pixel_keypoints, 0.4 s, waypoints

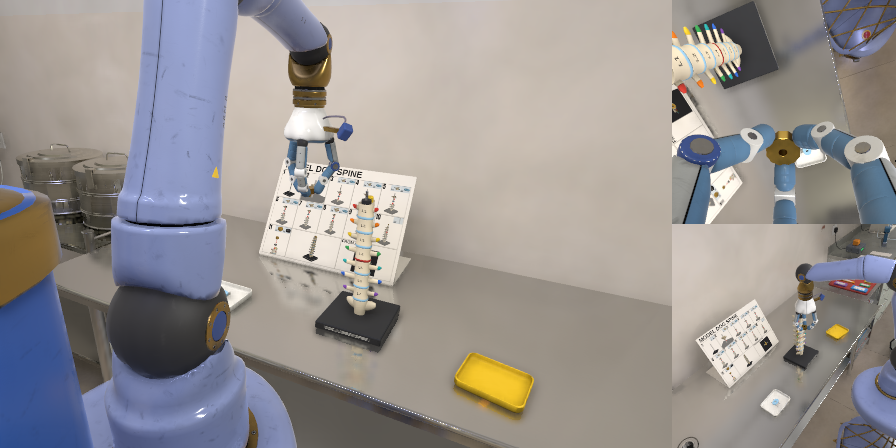R -52 -70 776, -3 94 35, -96 7 -27, 22, tips 0 -17 146, 14 8 146, -20 12 146. Base. Camera 525, 4 -94 -35

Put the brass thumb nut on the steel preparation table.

R445455540452543528438541548t499511495i490494495m515488492
